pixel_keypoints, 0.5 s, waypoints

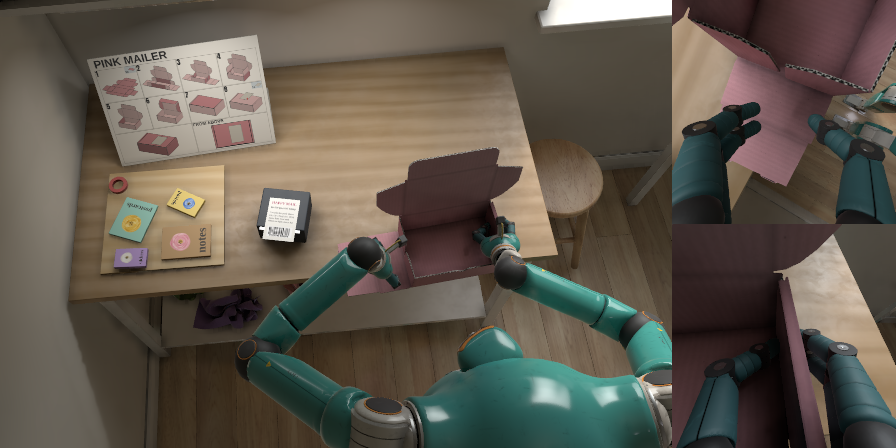R 391 5 1608, 4 -43 90, 98 -14 -11, 3, tips 0 -11 142, 12 9 146, -12 9 145. L 121 99 1540, 27 16 95, 51 81 -28, 52, tips 0 36 146, 12 -34 146, -12 -34 146. Base. Camera 2286, -3 -44 -90

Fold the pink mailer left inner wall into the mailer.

R663539505650506505656504505t500524486i500477488m500478488 L530588491551587496531559488t500499500i500500501m500500500 B500500500
